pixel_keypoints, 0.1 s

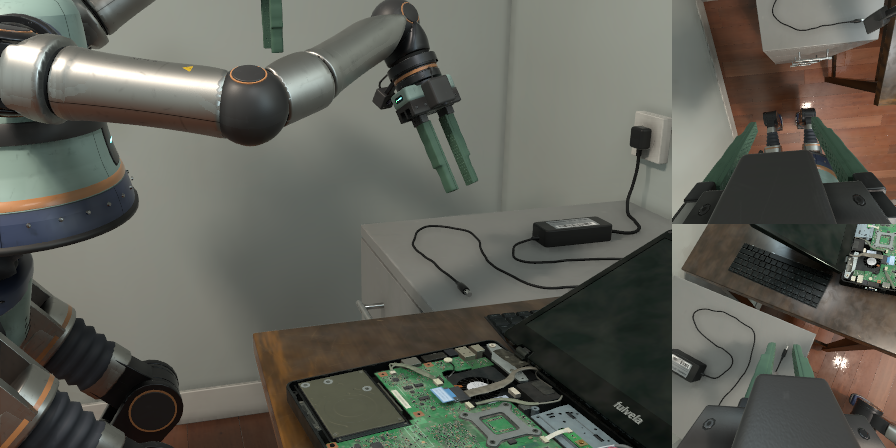R 166 -60 988, 38 92 -4, -83 32 -46, 24. L -99 -285 1155, 2 95 31, 22 30 -93, 80. Camera 394, -2 -95 -31

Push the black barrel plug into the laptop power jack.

R589315530635426512609438516 L433123500
